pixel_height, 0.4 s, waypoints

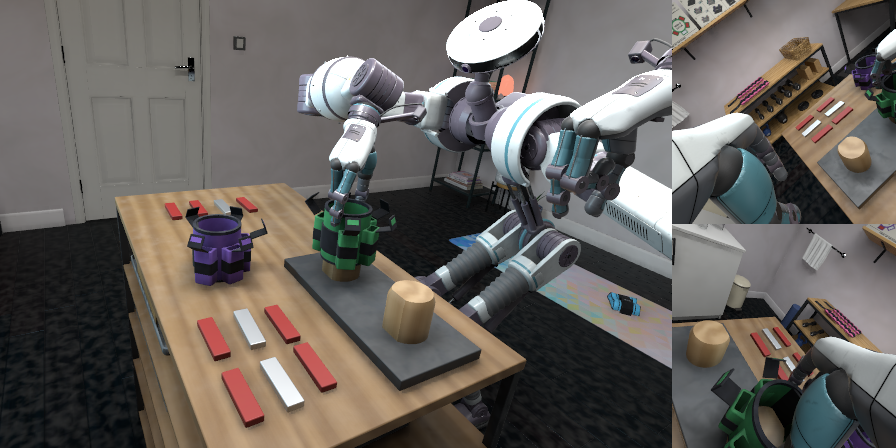R 54 300 794, 0 100 0, -46 0 -89, 57, tips 21 5 153, 22 110 155, 9 56 78. L 327 160 521, 0 100 0, 94 0 33, 19, tips 22 -31 154, 22 -86 155, 8 -54 93. Camera 463, 4 39 92, 100 -10 0

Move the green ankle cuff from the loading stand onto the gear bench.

R351173234500500500485t501522499i502478499m500500500 L579201304500500500501t500500500i500500500m500500500
